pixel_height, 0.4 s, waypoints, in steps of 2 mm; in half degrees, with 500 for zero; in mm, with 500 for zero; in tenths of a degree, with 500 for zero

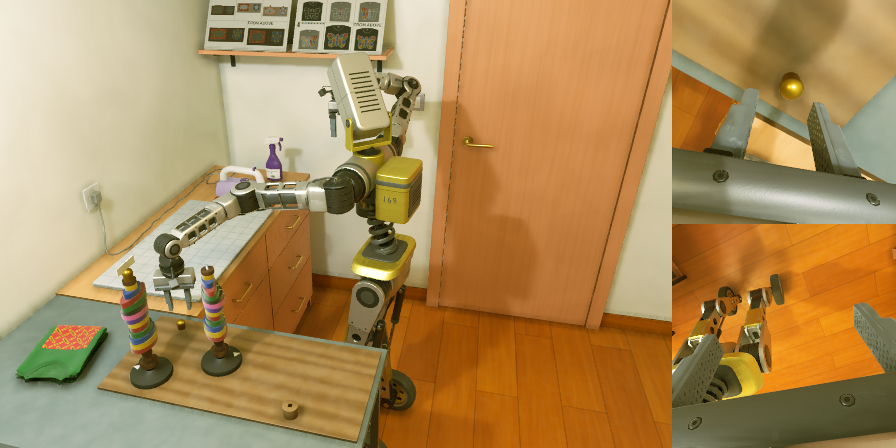R 5 638 1974, 0 100 0, 41 0 91, 110. L -486 954 1280, 1 100 0, -100 1 -9, 43. Base. Camera 1894, -1 47 88, 100 2 0

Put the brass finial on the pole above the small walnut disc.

R339128628 L180321436500495501500
